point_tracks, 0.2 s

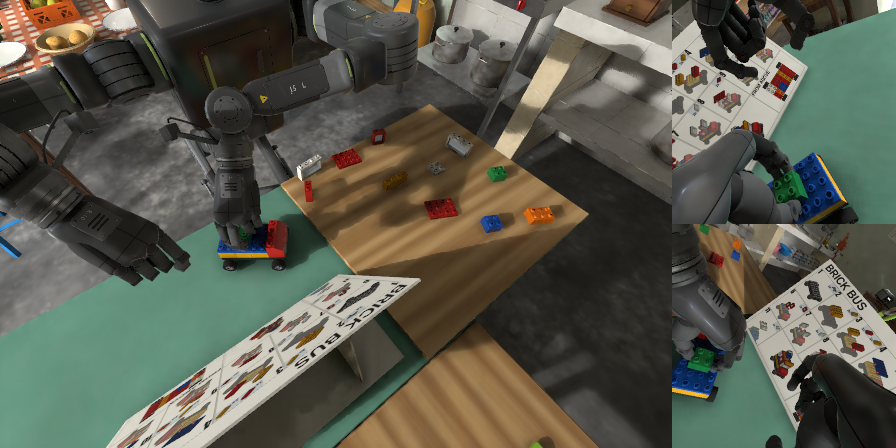R -265 56 478, 1 55 84, 94 28 -19, 35, tips 15 12 112, 15 81 113, 6 43 74, -10 40 66, -22 39 60. L -183 15 604, 0 55 83, 0 -83 55, 25, tips 15 -27 124, 23 -67 125, 6 -67 125, -10 -43 56, -22 -42 51. Base. Camera 592, -1 -55 -84
0: (112.9, 214.9, 0.377)
1: (145.2, 254.4, 0.483)
2: (175.6, 265.2, 0.473)
3: (0.015, 0.012, 0.112)
4: (0.015, 0.081, 0.113)
5: (0.006, 0.043, 0.074)
6: (-0.010, 0.040, 0.066)
7: (-0.022, 0.039, 0.060)
10: (220.4, 191.1, 0.504)
11: (241.5, 221.2, 0.617)
12: (237.7, 241.1, 0.592)
13: (0.015, -0.027, 0.124)
14: (0.023, -0.067, 0.125)
15: (0.006, -0.067, 0.125)
16: (-0.010, -0.043, 0.056)
17: (-0.022, -0.042, 0.051)
base: (0.000, 0.000, 0.000)

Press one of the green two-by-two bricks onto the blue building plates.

0: (112.8, 215.4, 0.378)
1: (145.1, 254.6, 0.483)
2: (175.6, 265.5, 0.473)
5: (0.006, 0.044, 0.074)
6: (-0.010, 0.040, 0.065)
7: (-0.021, 0.039, 0.060)
10: (222.7, 195.8, 0.514)
11: (242.7, 227.3, 0.623)
12: (240.2, 240.5, 0.606)
13: (0.018, -0.064, 0.108)
14: (0.022, -0.046, 0.118)
15: (0.006, -0.047, 0.116)
16: (-0.011, -0.042, 0.056)
